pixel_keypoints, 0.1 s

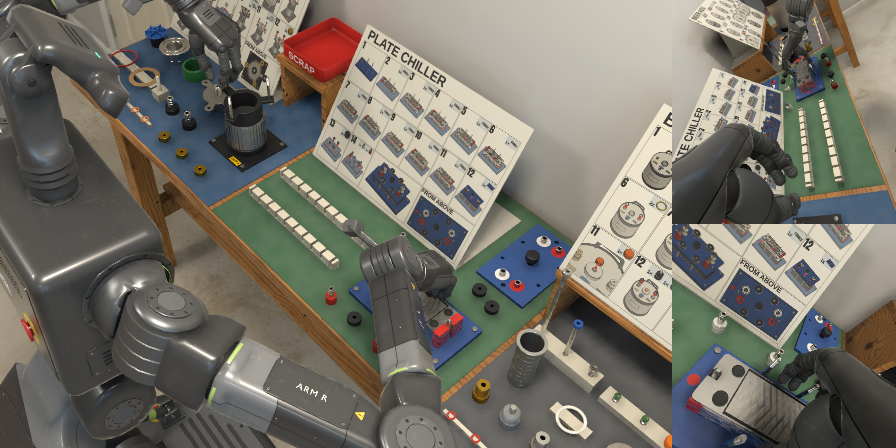R 142 121 1292, -3 63 78, 76 -49 43, 67, tips 15 6 124, 24 87 126, 6 87 126, -10 41 62, -22 40 57. L -218 -270 1365, 0 67 74, -87 -37 33, 14, tips 15 -32 124, 24 -61 126, 6 -61 125, -10 -40 66, -22 -40 59. Base. Camera 1103, 0 -67 -75

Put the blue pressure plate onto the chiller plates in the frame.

R589538496561620495598579497t500500500i500500500m500500500r500500502l500500501 L373194500t500500500i500500500m500501500r500500500l500500500 B500500500
